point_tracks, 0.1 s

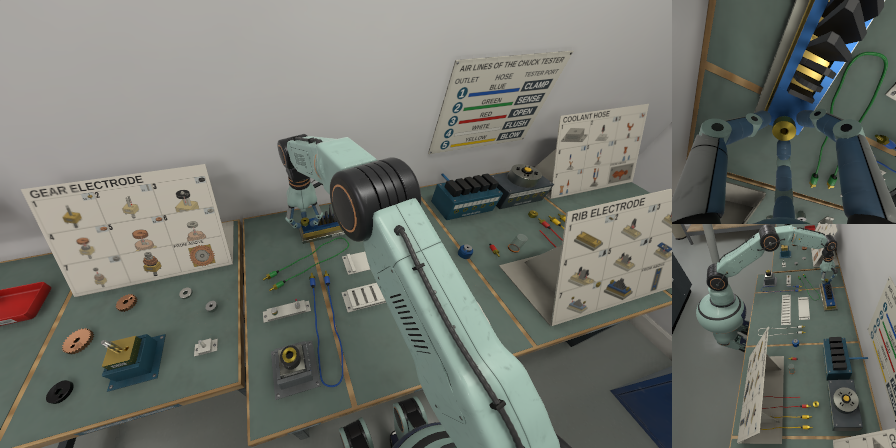R -101 -11 823, 0 68 73, 20 72 -67, 35, tips 0 -26 146, 22 13 147, -22 12 146. Base. Camera 650, 0 -69 -72
0: (300.1, 190.8, 0.735)
1: (302.9, 213.8, 0.841)
2: (304.9, 225.7, 0.805)
3: (0.000, -0.026, 0.146)
4: (0.022, 0.013, 0.147)
5: (-0.022, 0.012, 0.146)
base: (0.000, 0.000, 0.000)

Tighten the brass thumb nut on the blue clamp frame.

0: (300.2, 190.8, 0.735)
1: (303.1, 213.7, 0.841)
2: (305.1, 225.6, 0.804)
5: (-0.021, 0.012, 0.146)
